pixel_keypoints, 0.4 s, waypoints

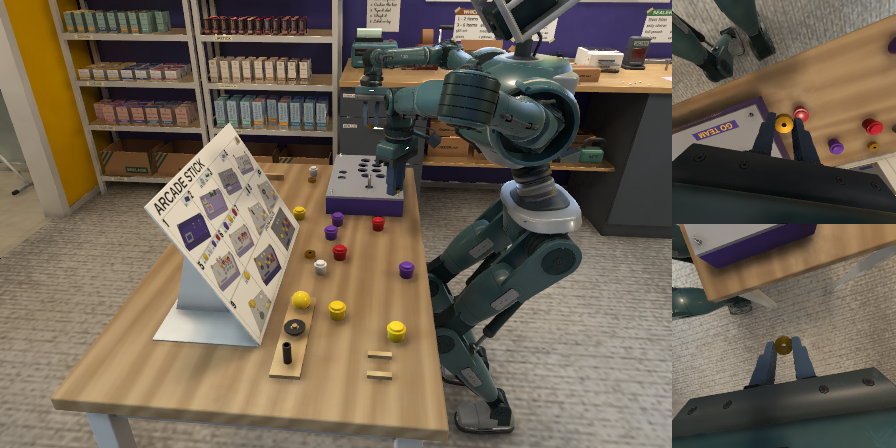R 117 -341 1562, -4 96 26, -99 -7 13, 22. L 143 -88 1115, 0 87 49, -63 38 -68, 23. Base. Camera 572, 0 -87 -49

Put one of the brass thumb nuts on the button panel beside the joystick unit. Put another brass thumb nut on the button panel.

R535294499537349500530348499 L561374499556447507559442493 B486475481
